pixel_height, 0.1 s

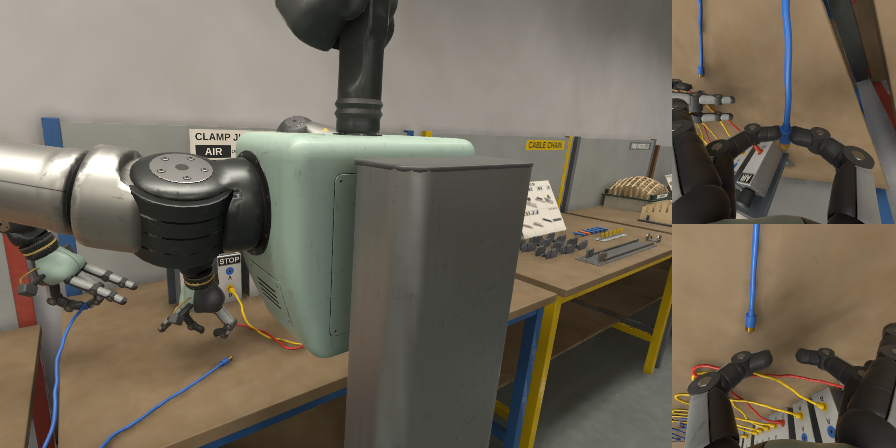R -267 464 787, 1 97 26, -97 -5 23, 23, tips 0 -21 129, 23 103 129, 0 20 131, -23 99 133. L -511 395 757, 34 91 23, -94 33 10, 7, tips 0 15 128, 23 -101 130, 0 -10 130, -23 -102 130. Base. Camera 527, 1 25 97, 100 -4 0

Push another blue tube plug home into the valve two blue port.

R214340050500507500501i500500500m500500500r500503497 L088307133500500500493t500485491i500500500m500524482r500498499 B500500500
